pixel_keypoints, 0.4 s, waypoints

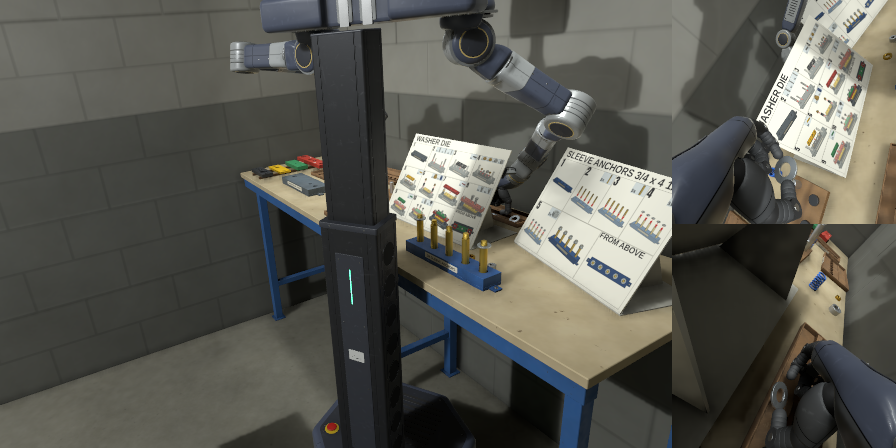R 529 -35 1598, 5 94 34, -53 -26 81, 23, tips 16 20 107, 17 73 108, 6 44 74, -10 40 66, -21 39 60. L 122 -330 1647, 8 93 35, -98 0 21, 16, tips 17 -25 107, 17 -68 108, 6 -44 67, -10 -42 60, -22 -40 54. Base. Camera 595, -8 -93 -35

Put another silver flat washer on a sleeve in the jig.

R659434502663490499651483504t500500500i500500500m500500500r500499499l500500500 L532301500530355499539355501t500499499i500504498m500499500r500500500l500500499 B500500500
